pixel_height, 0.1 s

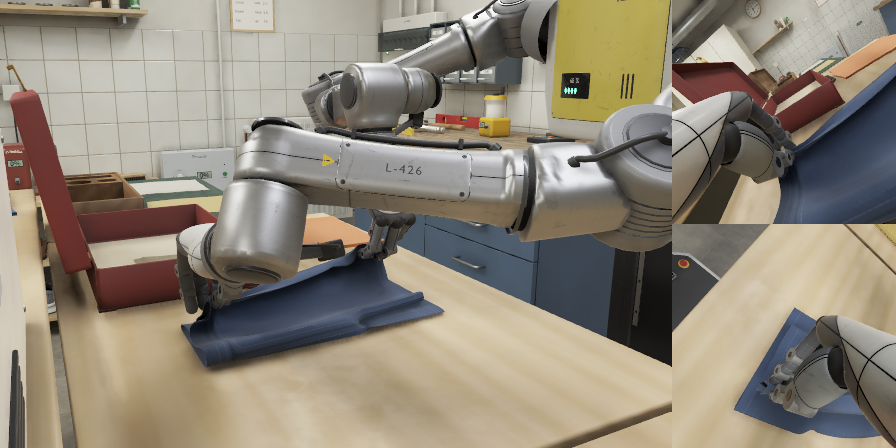R 63 250 885, -20 89 42, 37 47 -81, 0, tips 16 37 134, 25 50 134, 7 51 135, -11 51 132. L -147 262 695, -21 88 42, 47 47 -75, 0, tips 19 -53 131, 26 -65 137, 6 -60 135, -11 -54 131. Base. Camera 311, 0 23 97, 100 1 0

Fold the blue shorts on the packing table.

R374255049503500502500t505540480i494481490m498489494r500501500 L212305043502500501500t503474485i495527488m500512494r500500500 B500500500
